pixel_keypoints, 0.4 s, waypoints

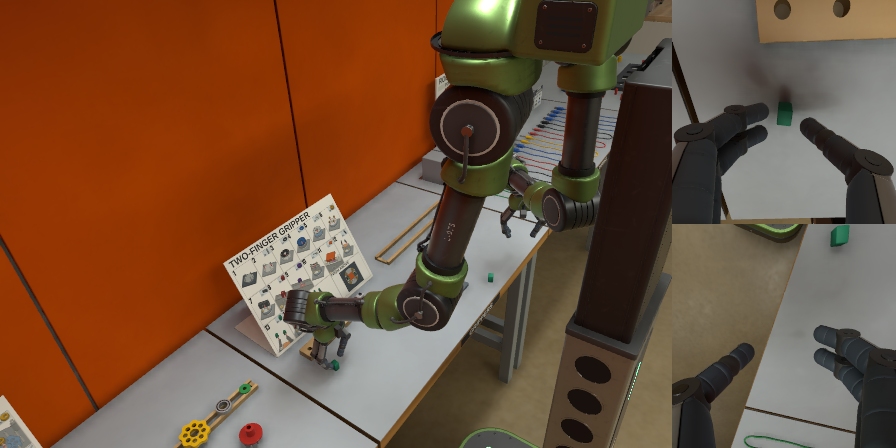R 564 25 1588, 10 82 56, -96 -6 26, 54, tips 0 -36 146, 12 35 147, -12 35 147. L -6 346 1352, 10 82 56, 72 -45 53, 28, tips 0 23 146, 12 -22 146, -12 -22 147. Base. Camera 1883, -10 -82 -56

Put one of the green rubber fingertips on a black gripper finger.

R686461500697512499668509501t500499500i500500500m500500500 L493657511505695511490714509t500501500i500498500m500498500 B500500500
